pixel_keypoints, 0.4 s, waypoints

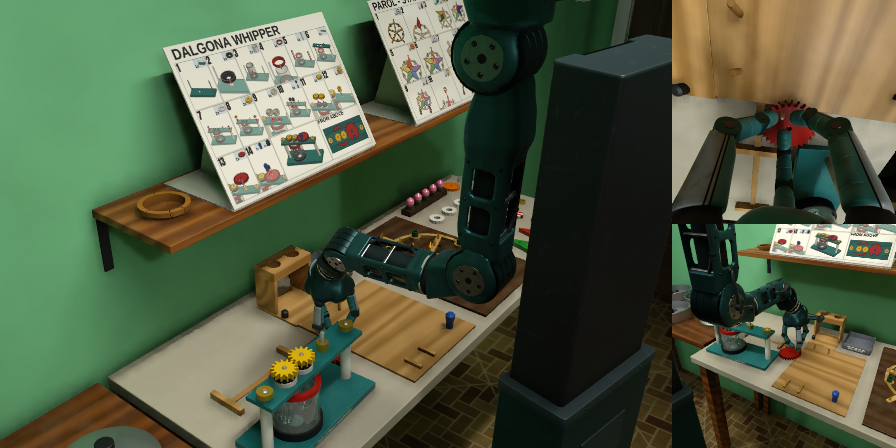R -9 212 1456, 4 85 52, 50 43 -75, 18, tips 0 -17 153, 15 9 153, -15 8 153. Base. Camera 1698, 0 -89 -45

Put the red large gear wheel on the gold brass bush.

R491592507490656505497669508t500499500i500500500m500500500 B500500500
